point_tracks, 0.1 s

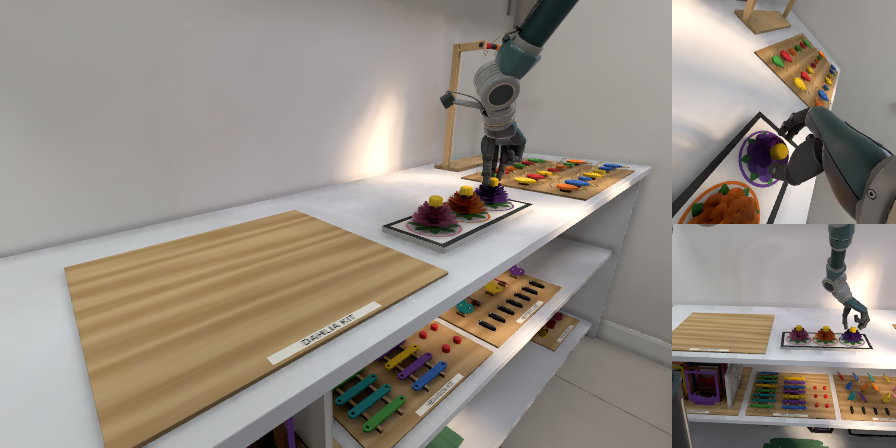R 361 -111 806, 1 94 34, 65 -27 71, 44, tips 15 17 125, 24 77 126, 6 76 125, -10 41 65, -21 39 59. Base. Camera 261, -2 -94 -35
0: (498.1, 121.7, 0.765)
1: (485.8, 177.8, 0.783)
2: (494.9, 173.1, 0.829)
3: (0.015, 0.017, 0.125)
4: (0.024, 0.077, 0.126)
5: (0.006, 0.076, 0.125)
6: (-0.010, 0.041, 0.065)
7: (-0.021, 0.039, 0.059)
base: (0.000, 0.000, 0.000)

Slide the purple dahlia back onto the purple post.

0: (498.4, 118.9, 0.763)
1: (486.0, 175.3, 0.781)
2: (495.3, 170.7, 0.827)
3: (0.014, 0.016, 0.125)
5: (0.007, 0.076, 0.125)
7: (-0.021, 0.039, 0.060)
